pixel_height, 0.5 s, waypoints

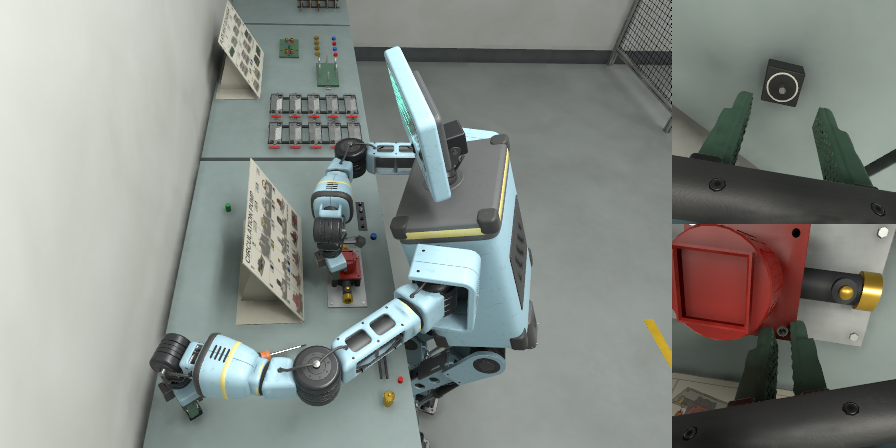R 46 1191 997, 12 98 13, 39 7 -92, 12. L -300 1196 590, 0 100 0, 61 0 -79, 50. Base. Camera 1260, 3 70 71, 100 -4 0

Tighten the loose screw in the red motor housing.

R334272069490408488500 L186402065 B500500500
